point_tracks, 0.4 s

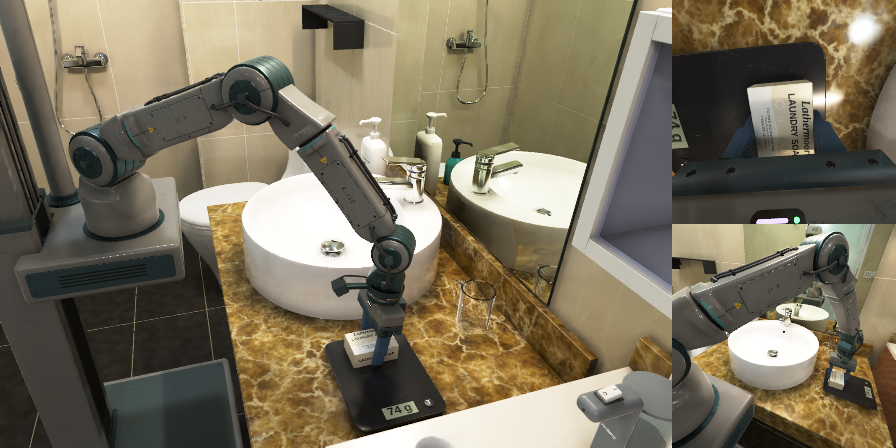R 69 239 977, -14 88 46, -30 -48 82, 60. Camera 730, 1 -87 -50
0: (381.8, 295.5, 0.922)
1: (377.9, 359.7, 0.944)
2: (363.4, 331.7, 1.010)

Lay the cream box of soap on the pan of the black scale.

0: (381.8, 295.6, 0.922)
1: (379.5, 362.7, 0.938)
2: (362.1, 329.2, 1.017)
